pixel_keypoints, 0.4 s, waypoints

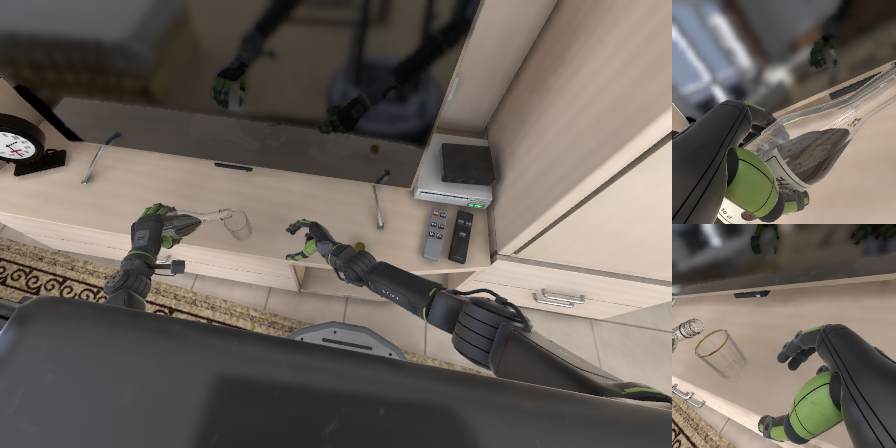R -118 51 809, -84 26 48, 0 -88 48, 61, tips 15 9 125, 24 85 126, 6 85 125, -10 40 66, -21 39 60. L -434 3 822, 4 -12 99, 18 98 12, 56, tips 16 -11 124, 21 -83 125, 4 -83 125, -13 -84 122, -28 -90 109. Camera 810, 0 -48 -88

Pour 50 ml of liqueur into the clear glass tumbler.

R492510499454546502456509497t500499500i500500500m500500500r500500500l501500500 L311508494341517494336483496t506443477i499534492m500520496r501508499l500502501
